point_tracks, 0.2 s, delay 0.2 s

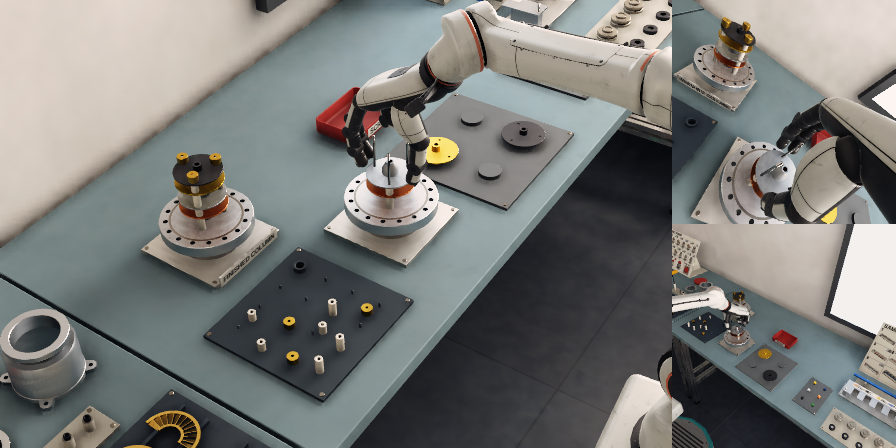R 83 -95 1566, 5 75 65, -76 -39 51, 72, tips 21 22 177, 33 113 178, 9 117 177, -14 57 93, -30 55 84. Base. Camera 1079, -5 -75 -66
0: (386.7, 98.1, 1.487)
1: (411.9, 173.2, 1.542)
2: (365.3, 151.8, 1.590)
3: (0.021, 0.022, 0.177)
4: (0.033, 0.113, 0.178)
5: (0.009, 0.117, 0.177)
6: (-0.014, 0.057, 0.093)
7: (-0.030, 0.055, 0.084)
base: (0.000, 0.000, 0.000)

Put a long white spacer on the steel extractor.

0: (385.8, 82.7, 1.470)
1: (411.5, 159.3, 1.525)
2: (364.1, 138.0, 1.573)
3: (0.021, 0.019, 0.177)
5: (0.009, 0.113, 0.177)
6: (-0.014, 0.057, 0.094)
